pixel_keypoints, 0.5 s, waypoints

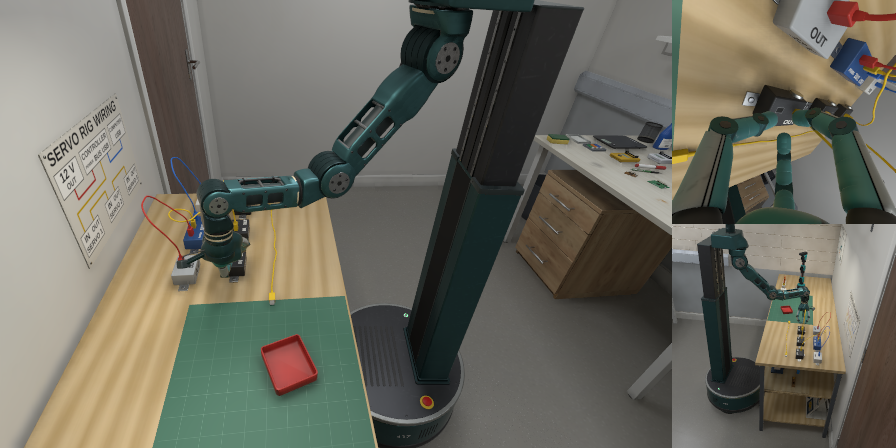R -278 85 946, -13 30 94, -1 -95 31, 23, tips 0 -18 151, 18 10 152, -18 10 152. Base. Camera 701, 6 -82 -57

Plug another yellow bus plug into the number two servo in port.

R397514500401575456403551481t500496501i501500500m499500500 B500500500
